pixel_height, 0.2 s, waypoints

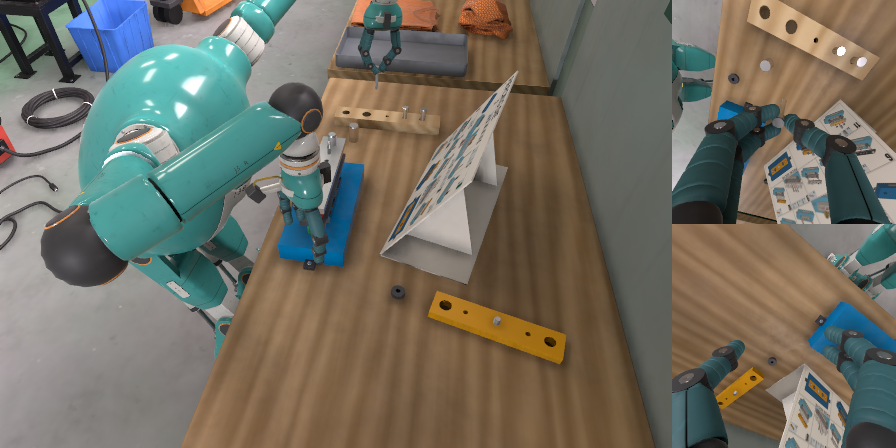R -56 570 541, 0 100 0, -43 0 90, 86, tips 0 -52 145, 12 51 147, -12 51 147. L 99 551 1087, -3 100 -9, 98 5 17, 2, tips 0 8 146, 12 -13 146, -12 -10 147. Base. Camera 784, -1 71 70, 100 1 0

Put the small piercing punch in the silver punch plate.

R305233214500500500501t500500500i500500500m500500500 L369065261500510501498t500492496i500503499m500506497 B500500500
